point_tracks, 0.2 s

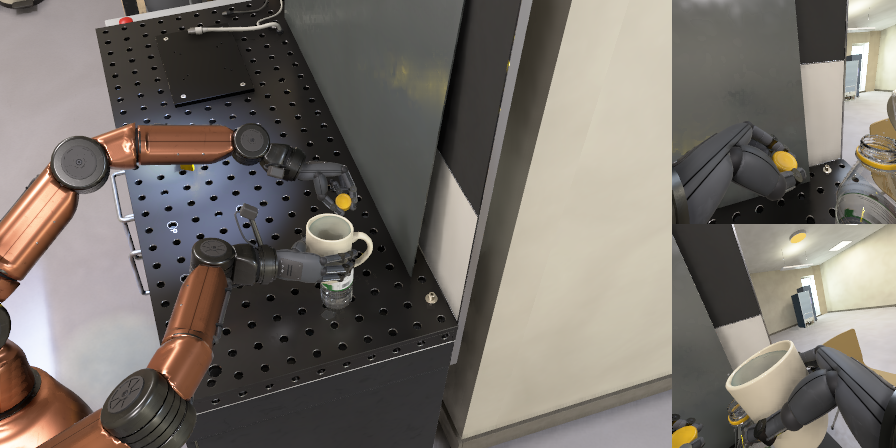R -4 41 1352, 58 -29 76, 80 37 -47, 74, tips 13 -11 102, 17 77 107, 3 73 106, -11 75 103. L 23 -32 1475, 47 88 12, -87 48 -11, 8, tips 16 -22 103, 15 -46 104, 5 -39 51, -8 -37 46. Camera 1260, 0 -66 -75
0: (288.6, 270.3, 1.261)
1: (311.0, 236.4, 1.374)
2: (354.6, 257.5, 1.330)
3: (0.013, -0.011, 0.102)
4: (0.017, 0.077, 0.107)
5: (0.003, 0.073, 0.106)
6: (-0.011, 0.075, 0.103)
10: (317.0, 149.0, 1.460)
11: (340.8, 209.4, 1.473)
12: (353.7, 202.3, 1.476)
13: (0.016, -0.022, 0.103)
14: (0.015, -0.046, 0.104)
15: (0.005, -0.039, 0.051)
16: (-0.008, -0.037, 0.046)

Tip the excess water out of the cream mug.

0: (287.6, 272.9, 1.262)
1: (313.8, 238.1, 1.369)
2: (350.5, 256.3, 1.332)
3: (0.012, 0.005, 0.105)
4: (0.017, 0.064, 0.108)
5: (0.004, 0.057, 0.103)
6: (-0.010, 0.069, 0.103)
10: (316.8, 148.9, 1.460)
11: (342.3, 208.3, 1.473)
12: (351.7, 203.1, 1.475)
13: (0.017, -0.050, 0.092)
14: (0.017, -0.028, 0.096)
15: (0.005, -0.038, 0.052)
